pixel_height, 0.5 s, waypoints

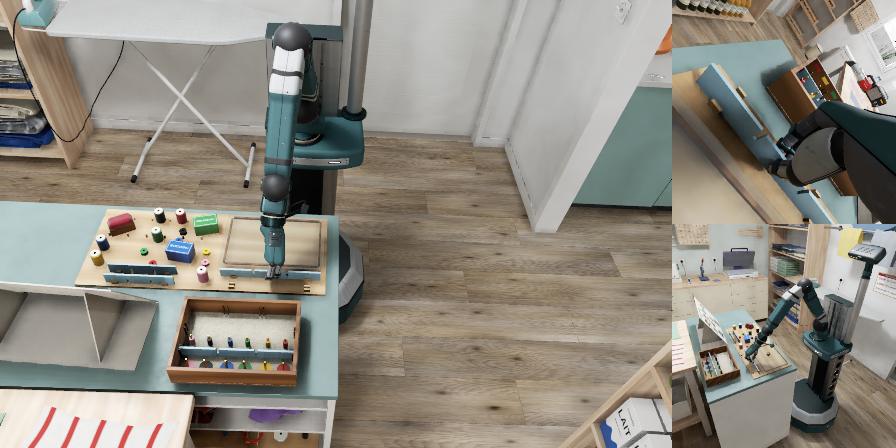R -110 1095 832, -17 99 -2, 10 0 -99, 0, tips 16 40 124, 21 55 125, 4 54 125. Base. Camera 1133, 4 73 68, 100 -6 0

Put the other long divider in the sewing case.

R270259088499501500501t502518493i499489496m501495498 B500500500
